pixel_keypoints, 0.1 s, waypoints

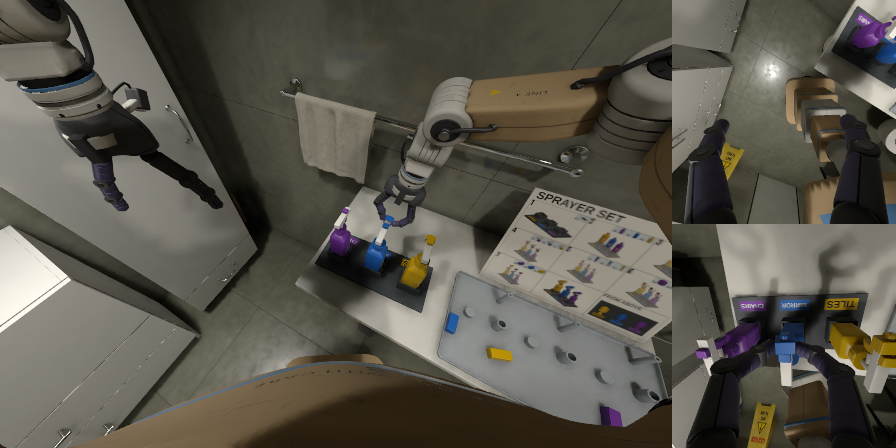R 142 -13 602, -13 55 82, 85 49 -20, 17, tips 0 -16 146, 0 18 146. L -268 -34 355, 0 61 79, 100 -3 2, 126, tips 0 75 146, 0 -74 147. Base. Camera 687, 0 -61 -79

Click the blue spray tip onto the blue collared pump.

R561444513546490504555495505t500516493i500476489 L269361502377465501285468502 B500500501
